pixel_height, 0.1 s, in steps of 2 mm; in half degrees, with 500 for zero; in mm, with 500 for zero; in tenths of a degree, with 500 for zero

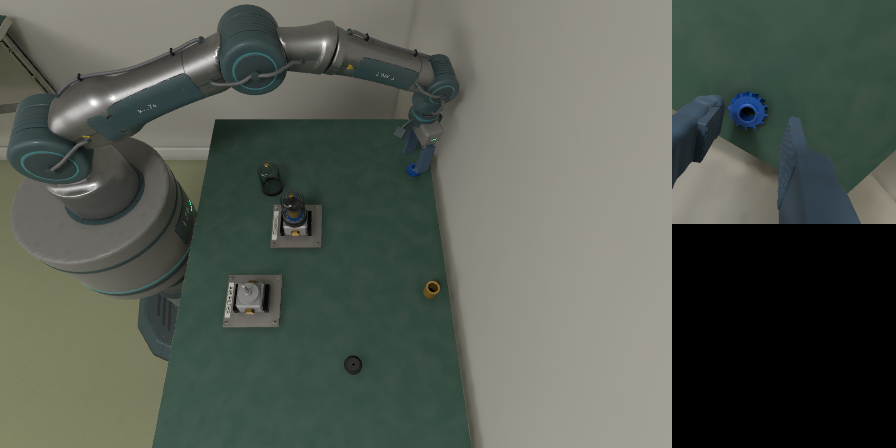R 200 794 639, -4 100 8, -37 -9 93, 52. Base. Camera 1695, 0 89 47, 100 0 0

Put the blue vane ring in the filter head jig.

R410154445 B500500500
